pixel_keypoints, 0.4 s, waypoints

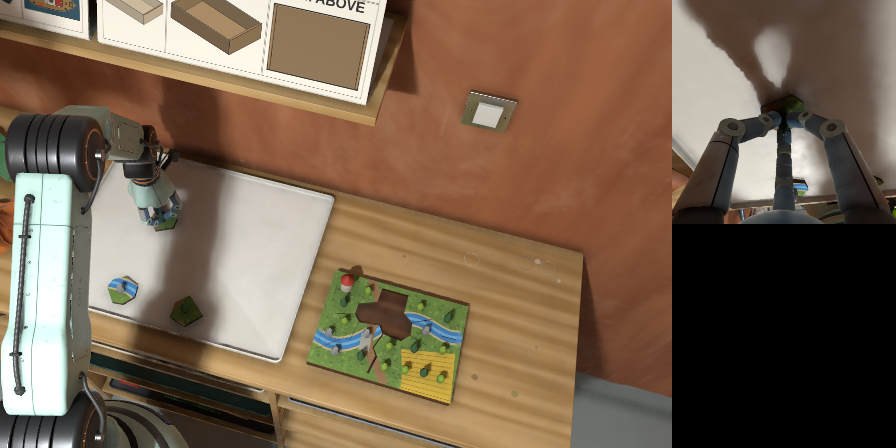R -392 -21 1356, -4 52 85, 57 72 -41, 9, tips 0 -13 146, 10 6 146, -11 6 147. Base. Camera 1200, 4 -52 -85

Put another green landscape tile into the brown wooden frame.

R313434492323476492327485494t500515492i483490488m519488487 B500500500
